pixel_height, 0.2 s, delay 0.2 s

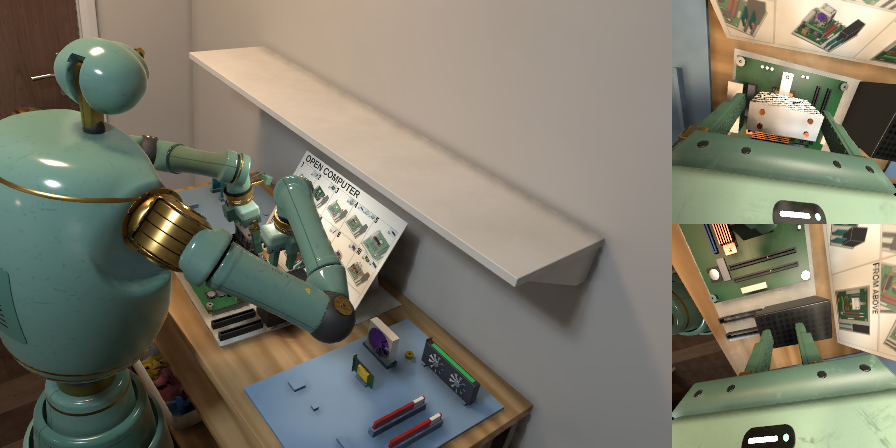R -36 809 1090, -8 99 11, 84 0 54, 33. L -130 843 1248, 18 98 12, 53 0 -85, 103. Base. Camera 964, 6 53 85, 99 -11 0

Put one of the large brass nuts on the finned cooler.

R280265155 L246225154500500500500 B500500500
